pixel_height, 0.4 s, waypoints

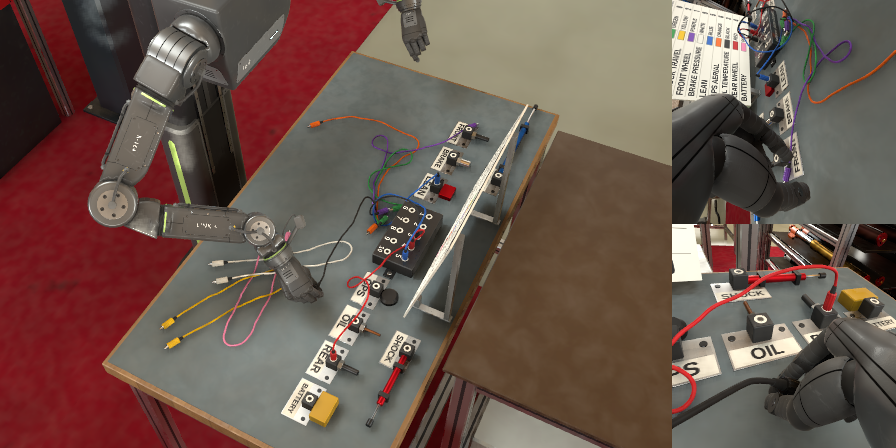R -77 1345 887, 48 87 14, 29 -1 -96, 0, tips 13 34 104, 14 43 104, 6 38 56, -9 35 50, -18 34 45. L 176 1234 1556, 34 94 -4, 10 0 99, 12, tips 12 -22 105, 13 -57 105, 5 -37 62, -8 -34 55, -18 -33 50. Base. Camera 1381, -2 78 63, 100 3 0

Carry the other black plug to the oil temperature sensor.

R317297026482455535500t500503499i500497499m500500500r500500500l500500500 L416054144500500500501t500500500i499499500m500500500r500500500l500500500 B500500500
